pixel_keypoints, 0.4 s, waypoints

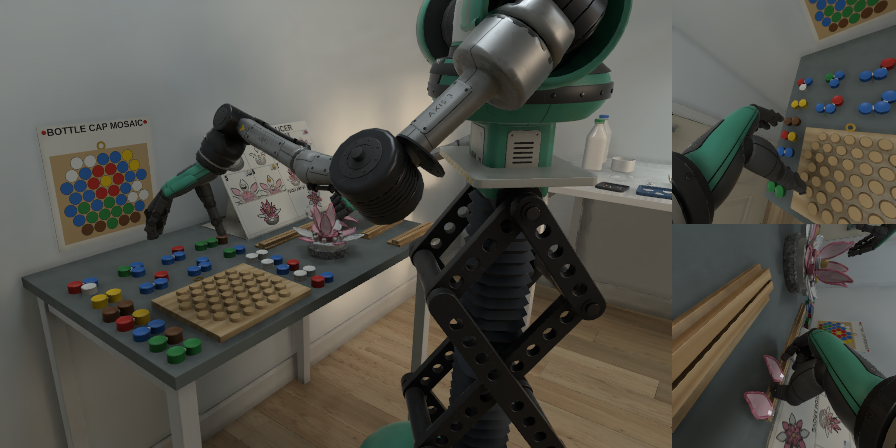R 2 -16 1451, -58 54 61, -58 26 -78, 25, tips 15 19 124, 15 74 125, 6 43 74, -9 40 66, -21 39 60. L -272 11 921, 0 95 32, 100 0 0, 96, tips 15 12 123, 21 -106 124, 4 -106 125, -13 -107 122, -28 -104 102. Base. Camera 476, 1 -95 -32

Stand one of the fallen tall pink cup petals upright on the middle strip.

R523459504502492501494496506t500500500i500500500m500500499r499500500l500500500 L347412500384508500322507500 B500500500
